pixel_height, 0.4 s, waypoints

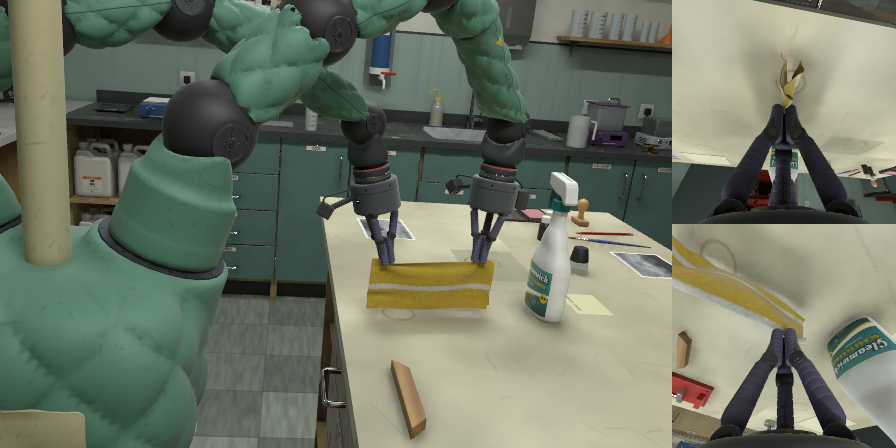R 294 381 1126, -8 99 -6, 35 8 93, 4. L 118 385 1091, 25 97 0, -62 16 77, 4. Camera 498, 2 29 96, 100 -7 0

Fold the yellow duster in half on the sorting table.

R479255117499500500499 L385257114499500500497
